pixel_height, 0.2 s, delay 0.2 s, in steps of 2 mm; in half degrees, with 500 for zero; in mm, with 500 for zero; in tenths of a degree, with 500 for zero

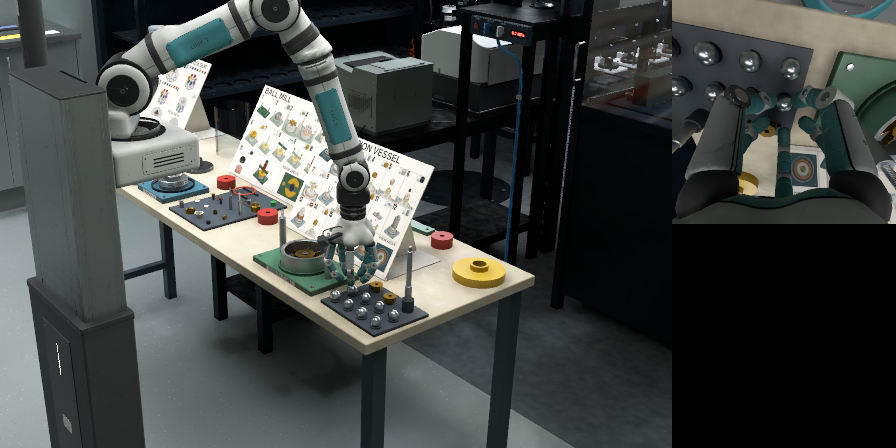R 44 945 1897, 0 100 0, 14 0 99, 39, tips 0 -28 147, 26 -9 146, 16 22 146, -16 23 147, -26 -9 147. Base. Camera 1855, 0 40 92, 100 -1 0

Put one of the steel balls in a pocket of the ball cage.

R352284442501500500481t500509500i492503501m496493501r505493500l509503500 B500500500
